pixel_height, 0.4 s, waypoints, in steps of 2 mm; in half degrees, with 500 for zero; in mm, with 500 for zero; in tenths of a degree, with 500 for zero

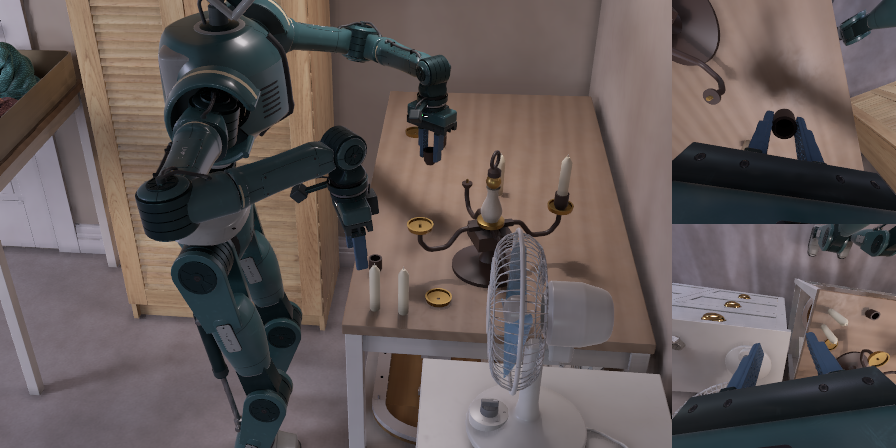R 8 858 1236, 9 100 1, -22 1 98, 60. L 189 955 1769, 0 100 -1, -72 0 70, 29. Base. Camera 1940, -2 54 84, 100 3 0

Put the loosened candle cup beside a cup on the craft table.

R356250541500500501500 L440144480500520500497 B500500500
